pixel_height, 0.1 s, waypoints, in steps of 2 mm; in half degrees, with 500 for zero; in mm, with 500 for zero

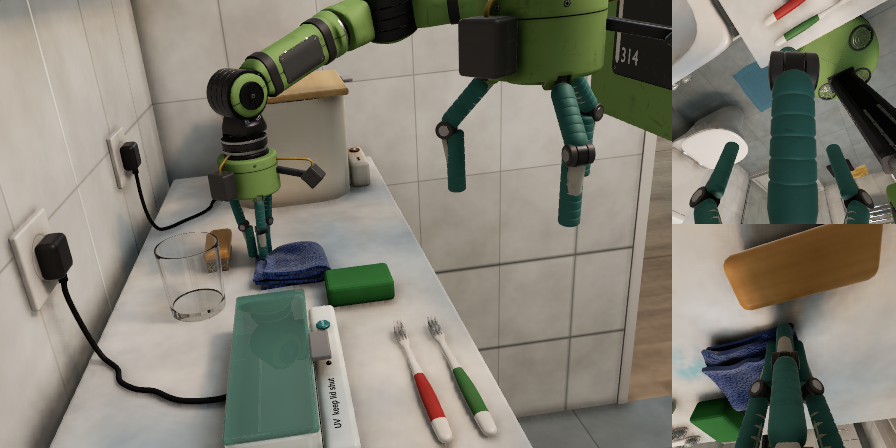R -146 370 819, 0 100 0, -39 0 92, 12. L 133 170 431, 0 100 0, -10 0 99, 102. Camera 1233, -4 38 92, 100 9 0

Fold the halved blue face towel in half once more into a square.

R256223451500499500526 L533194531
